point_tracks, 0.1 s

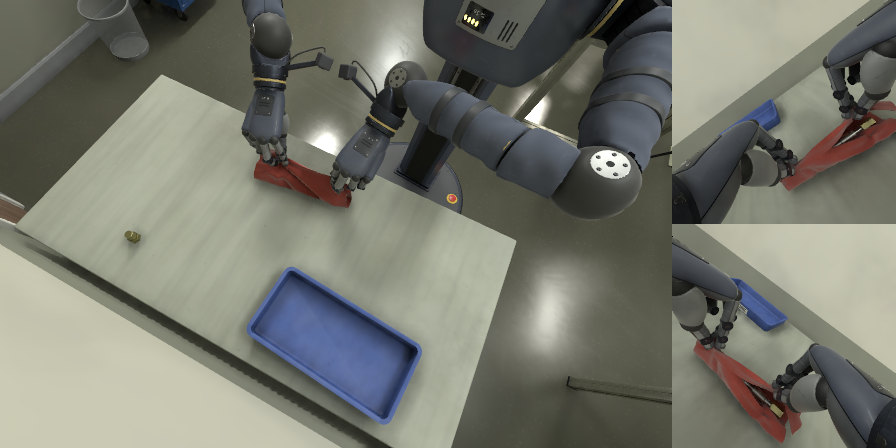R -115 -136 673, 5 57 82, -22 81 -55, 0, tips 15 39 125, 24 49 125, 4 49 125, -10 43 56, -22 42 51. L 7 -85 664, -24 45 86, 51 -70 51, 0, tips 16 -39 126, 26 -49 125, 7 -51 125, -10 -43 56, -22 -42 51. Camera 1536, 5 -36 -93
0: (267.6, 108.9, 0.575)
1: (281.5, 154.8, 0.679)
2: (278.6, 161.5, 0.668)
3: (0.015, 0.039, 0.125)
4: (0.024, 0.049, 0.125)
5: (0.004, 0.049, 0.125)
6: (-0.010, 0.043, 0.056)
7: (-0.022, 0.042, 0.051)
10: (355.5, 143.0, 0.561)
11: (340.9, 178.8, 0.669)
12: (336.0, 184.9, 0.659)
13: (0.016, -0.039, 0.126)
14: (0.026, -0.049, 0.125)
15: (0.007, -0.051, 0.125)
16: (-0.010, -0.043, 0.056)
17: (-0.022, -0.042, 0.051)

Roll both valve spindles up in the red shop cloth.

0: (267.5, 109.0, 0.575)
1: (281.4, 154.9, 0.679)
2: (278.4, 161.6, 0.668)
3: (0.018, 0.064, 0.115)
4: (0.020, 0.038, 0.121)
5: (0.005, 0.041, 0.120)
6: (-0.010, 0.044, 0.055)
7: (-0.021, 0.041, 0.052)
10: (356.0, 142.7, 0.560)
11: (341.2, 178.5, 0.669)
12: (336.3, 184.6, 0.658)
13: (0.017, -0.067, 0.115)
14: (0.020, -0.037, 0.120)
15: (0.005, -0.042, 0.120)
17: (-0.021, -0.042, 0.051)
